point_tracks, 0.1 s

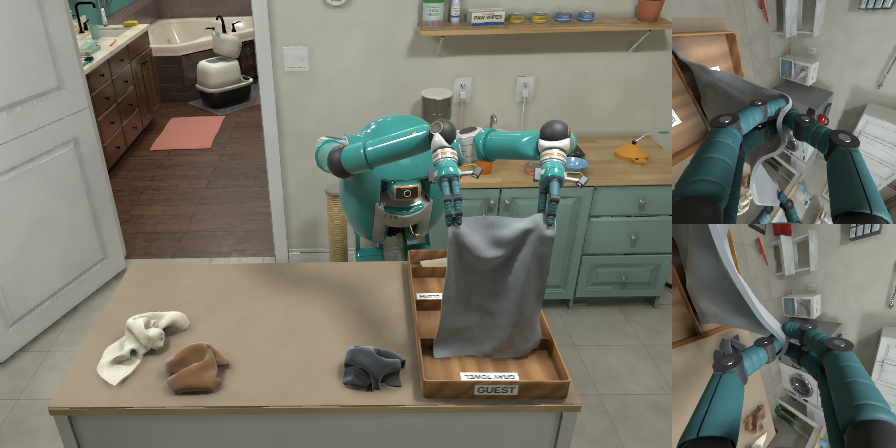R 274 -10 1433, 5 92 -39, -10 -38 -92, 0, tips 0 -7 146, 12 6 147, -12 3 146. L 489 -5 1410, -19 91 -37, -8 -39 -92, 0, tips 0 6 143, 12 -6 145, -12 -6 145. Base. Camera 1878, -3 -87 -48
0: (446.2, 173.3, 1.480)
1: (452.0, 220.6, 1.442)
2: (452.6, 217.2, 1.423)
3: (0.000, -0.007, 0.146)
4: (0.012, 0.006, 0.147)
5: (-0.012, 0.003, 0.146)
10: (551.0, 174.7, 1.454)
11: (549.2, 219.1, 1.400)
12: (547.1, 222.5, 1.419)
13: (0.000, 0.006, 0.143)
14: (0.012, -0.006, 0.145)
15: (-0.012, -0.006, 0.145)
base: (0.000, 0.000, 0.000)

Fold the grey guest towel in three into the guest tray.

0: (446.3, 175.5, 1.480)
1: (452.1, 222.9, 1.442)
2: (452.7, 219.5, 1.424)
3: (0.000, 0.019, 0.130)
4: (0.012, -0.015, 0.136)
5: (-0.012, -0.015, 0.137)
10: (551.1, 177.0, 1.455)
11: (549.2, 221.5, 1.401)
12: (547.2, 224.9, 1.420)
13: (0.000, -0.012, 0.133)
14: (0.012, 0.009, 0.138)
15: (-0.012, 0.007, 0.138)
